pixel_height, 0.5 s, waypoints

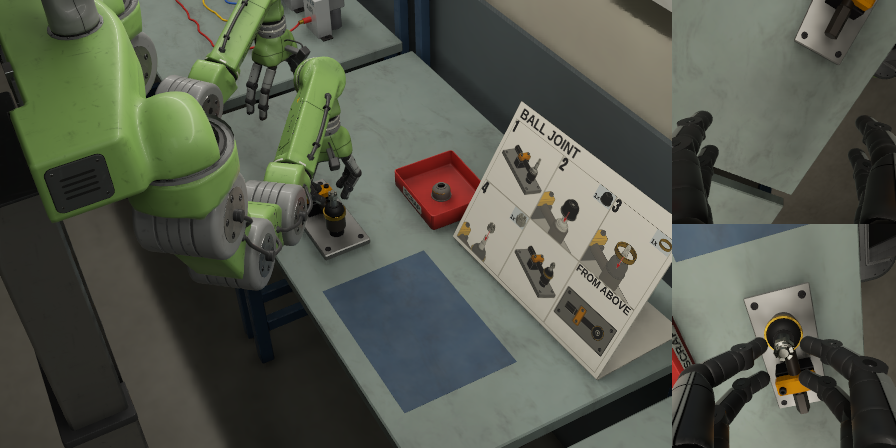R -103 1148 1372, 0 100 -1, -97 -1 -24, 29, tips 18 -22 146, 18 23 146, -18 22 147, -18 -22 146. L -203 1079 1611, 0 100 0, -64 0 -77, 126, tips 18 74 146, 18 -74 146, -18 -74 147, -18 74 147. Base. Camera 1260, -5 67 74, 100 8 0

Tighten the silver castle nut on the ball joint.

R324192113501399500499t500500500m500500500r500501500 L280093181500500500500t500500500i500500500m500501500r500500500 B500500500
